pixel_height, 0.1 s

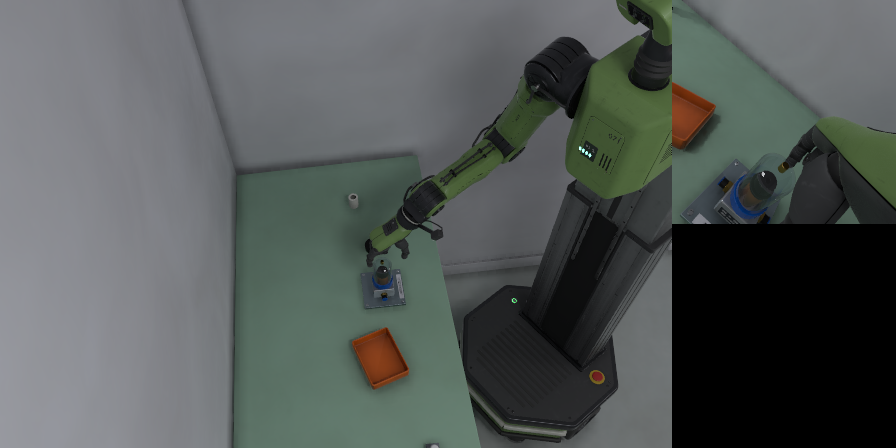R 32 1352 861, 0 100 0, -97 0 -24, 52, tips 15 1 124, 15 92 125, 6 44 74, -10 40 66. Camera 1478, -6 81 59, 100 7 0

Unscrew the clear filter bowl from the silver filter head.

R390261126500495500499t499499500i500500500m500500500r500500499
